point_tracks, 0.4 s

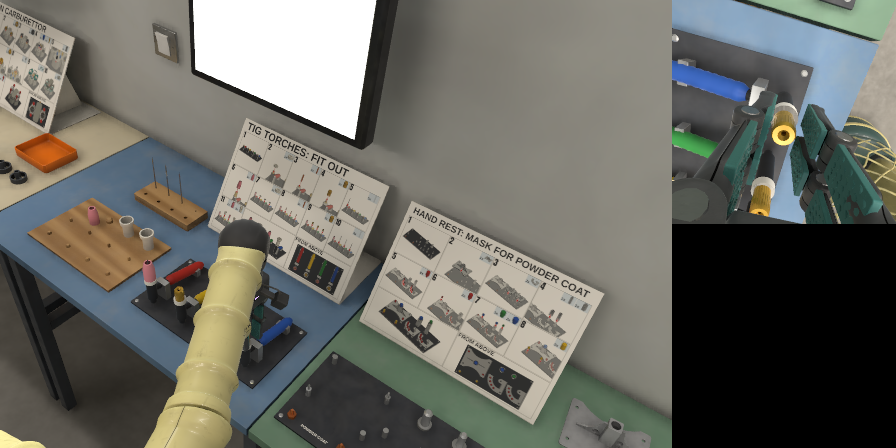R -177 209 1132, -10 76 65, -60 47 -65, 25. Base. Camera 1026, 10 -76 -64
0: (243.5, 288.4, 1.055)
1: (251.6, 324.1, 1.147)
2: (235.5, 337.8, 1.118)
base: (0.000, 0.000, 0.000)

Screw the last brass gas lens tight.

0: (243.4, 287.9, 1.055)
1: (246.7, 321.6, 1.150)
2: (240.8, 339.4, 1.116)
